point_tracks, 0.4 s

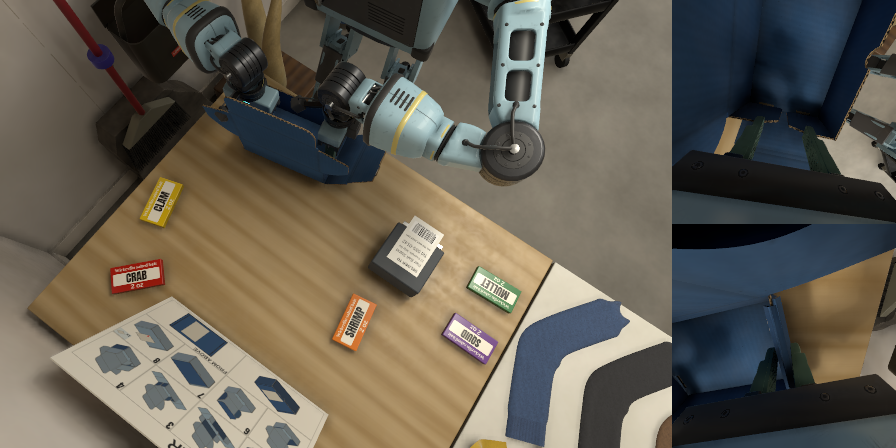R -187 -252 1028, -4 29 96, -92 -39 8, 20. L 1 -183 971, -5 29 96, 40 -87 28, 54. Base. Camera 1766, 4 -28 -96
0: (249.4, 88.5, 0.913)
1: (264.4, 121.0, 1.027)
2: (249.4, 114.8, 1.030)
10: (338.5, 114.1, 0.857)
11: (341.8, 129.0, 0.982)
12: (328.7, 155.8, 0.961)
base: (0.000, 0.000, 0.000)

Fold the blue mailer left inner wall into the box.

0: (248.6, 89.1, 0.915)
1: (261.9, 120.7, 1.029)
2: (249.6, 115.6, 1.031)
10: (338.5, 116.6, 0.864)
11: (342.4, 130.7, 0.989)
12: (329.2, 158.0, 0.968)
